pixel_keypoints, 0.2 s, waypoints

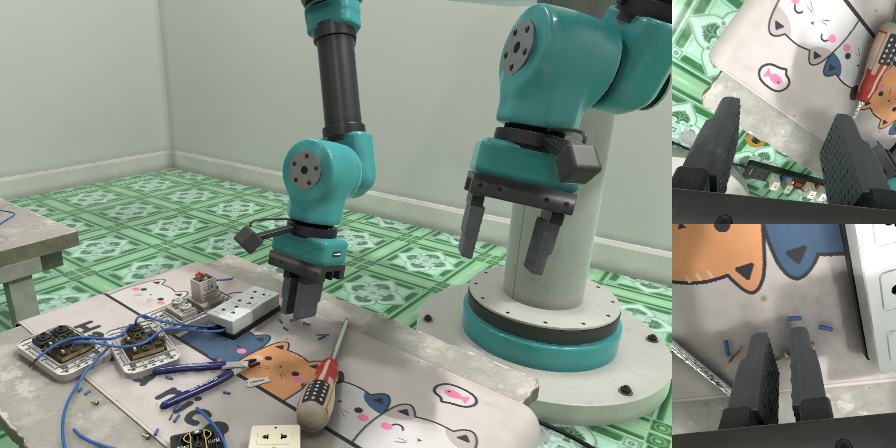R -51 114 741, -16 98 13, -77 -21 60, 12. L 163 27 528, -21 96 16, -97 -23 10, 56. Camera 660, 1 -95 -32

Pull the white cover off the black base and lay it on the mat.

R476453482482592466443571499 L696359500
